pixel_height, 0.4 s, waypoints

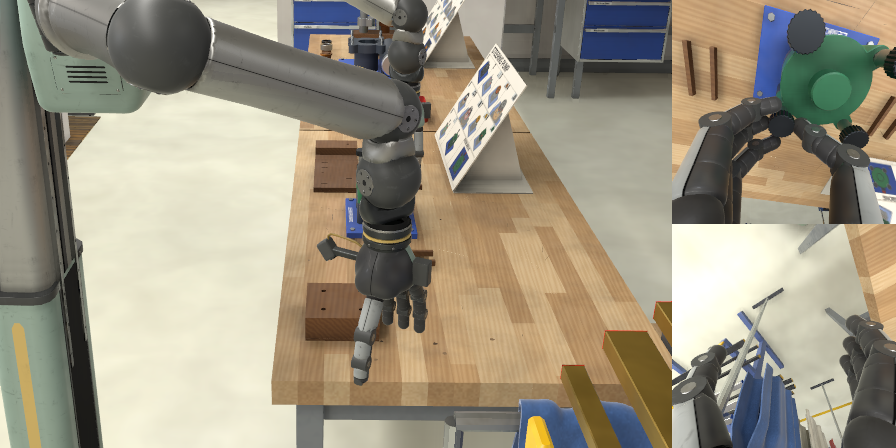R 69 615 994, 1 100 2, 44 -3 90, 122, tips 0 -71 144, 23 69 147, 0 69 147, -23 69 147. L 148 658 1775, 0 100 0, -15 0 99, 22, tips 0 18 144, 23 -12 144, 0 -22 147, -23 -9 145. Base. Camera 806, 1 41 91, 100 -1 0

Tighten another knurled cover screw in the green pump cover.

R383343191499501500501t500500500i500501500m500500500r500500500 L402163148500592500485t500493497i500499501m500514496r500500500 B500500500
